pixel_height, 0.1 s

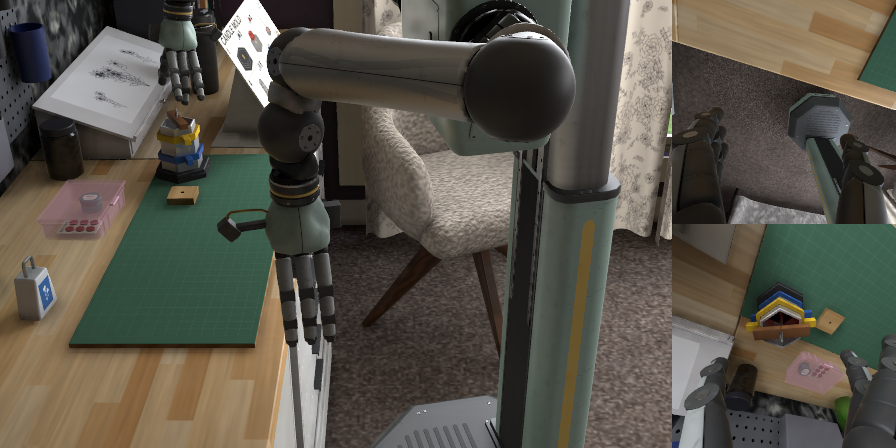R -365 636 1754, -16 98 -11, 47 -2 -88, 126, tips 0 -75 145, 23 102 129, 0 73 147, -23 101 130. L -65 626 932, 0 100 0, -17 0 99, 126, tips 0 76 145, 23 -74 147, 0 -74 147, -23 -74 147. Base. Camera 841, -2 49 87, 100 3 0

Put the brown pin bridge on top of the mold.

R172086207500500500500t500501500i500499500m500499500r500501499 L301297215500500500500 B500500500
